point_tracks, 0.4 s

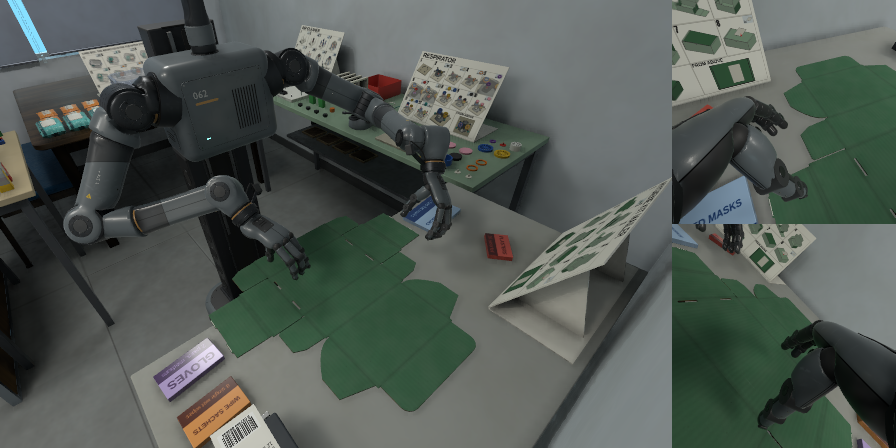R -122 92 856, 20 83 53, 83 15 -54, 91, tips 17 -7 124, 29 101 125, 6 101 125, -17 101 121. L 217 -1 921, -47 79 39, -61 -61 51, 80, tips 17 1 123, 28 -94 125, 6 -95 124, -17 -95 121. Base. Camera 1458, -4 -78 -62
0: (270.8, 219.8, 0.792)
1: (268.5, 256.1, 0.886)
2: (303.0, 265.4, 0.826)
3: (0.017, -0.007, 0.124)
4: (0.029, 0.101, 0.125)
5: (0.006, 0.101, 0.125)
6: (-0.017, 0.101, 0.121)
10: (444.0, 184.3, 0.874)
11: (403.8, 211.3, 0.947)
12: (431.4, 234.3, 0.896)
13: (0.017, 0.001, 0.123)
14: (0.028, -0.094, 0.125)
15: (0.006, -0.095, 0.124)
16: (-0.017, -0.095, 0.121)
base: (0.000, 0.000, 0.000)

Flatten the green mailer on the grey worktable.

0: (276.8, 215.3, 0.854)
1: (278.8, 253.0, 0.941)
2: (312.5, 254.2, 0.882)
4: (0.028, 0.101, 0.125)
5: (0.006, 0.100, 0.125)
6: (-0.018, 0.101, 0.121)
10: (454.9, 191.6, 0.888)
11: (409.0, 215.3, 0.931)
12: (437.0, 239.4, 0.882)
13: (0.017, 0.001, 0.124)
16: (-0.017, -0.094, 0.121)
